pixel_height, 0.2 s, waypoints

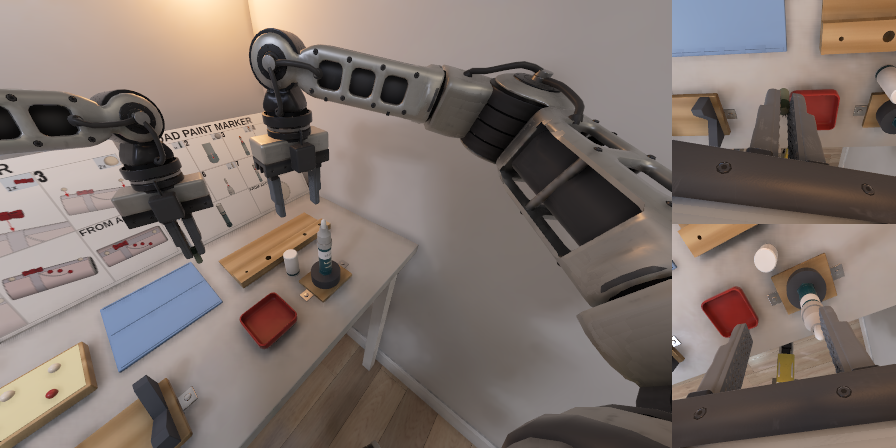R -69 221 346, 0 100 -1, 79 0 61, 60. L -250 276 284, 7 99 -11, 85 0 52, 9. Base. Head -20 38. Camera 429, 0 62 79, 100 0 0

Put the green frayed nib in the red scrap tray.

R282213177501499500500 L193248153500500500491 B500500500
